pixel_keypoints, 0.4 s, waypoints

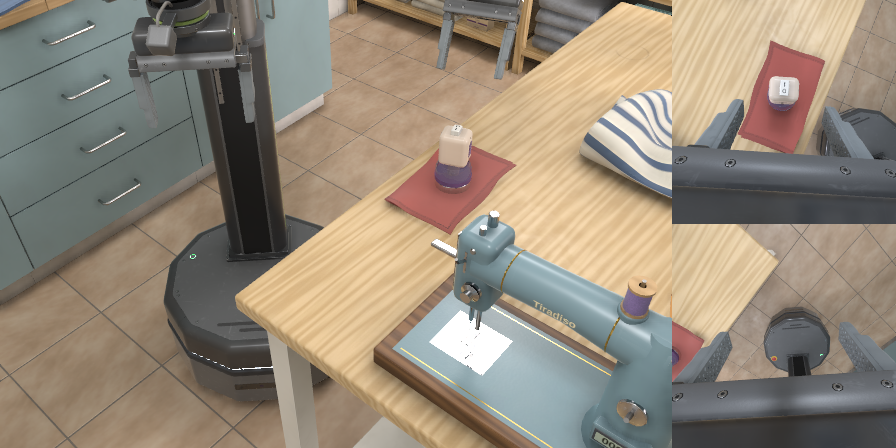R -169 -138 871, 4 74 67, -100 6 -1, 110. L 209 -245 1088, -17 96 23, -91 -24 32, 80. Camera 752, -4 -74 -67

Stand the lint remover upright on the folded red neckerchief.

done
